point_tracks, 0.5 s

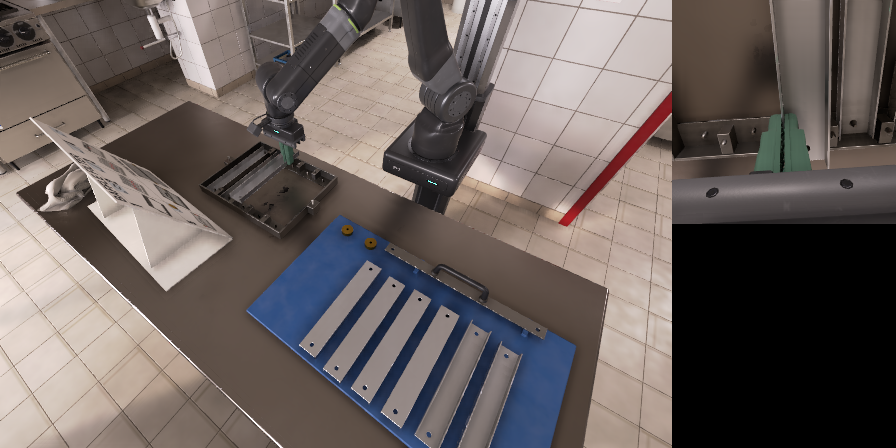R -138 -189 884, 2 63 78, -82 -43 38, 1. Base. Camera 1510, -2 -63 -78
0: (280.8, 121.4, 0.791)
1: (290.2, 159.3, 0.880)
2: (284.7, 156.8, 0.888)
base: (0.000, 0.000, 0.000)

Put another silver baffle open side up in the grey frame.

0: (282.5, 131.4, 0.814)
1: (291.3, 167.3, 0.904)
2: (286.2, 164.9, 0.911)
